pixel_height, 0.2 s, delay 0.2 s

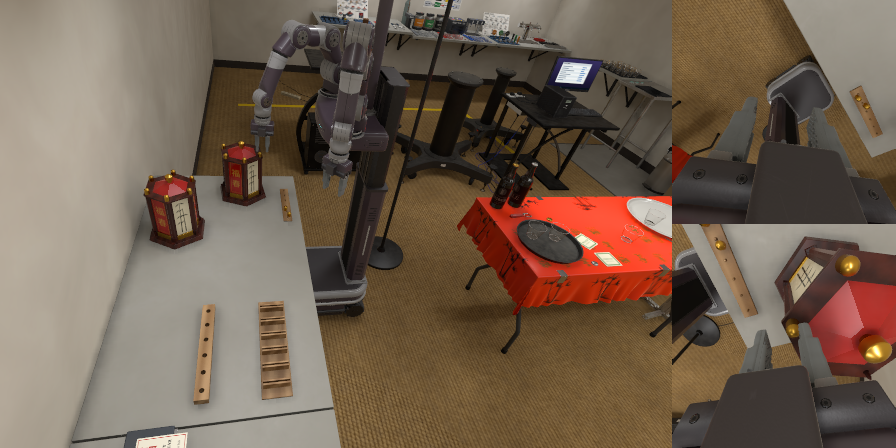R -220 839 1495, -1 100 0, -100 -1 -8, 32. L 89 764 1130, 0 100 0, -82 0 57, 56. Base. Camera 1105, 8 63 77, 99 -13 0

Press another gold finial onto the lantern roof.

R274159235500500500500 L333188341500500500500 B500500500
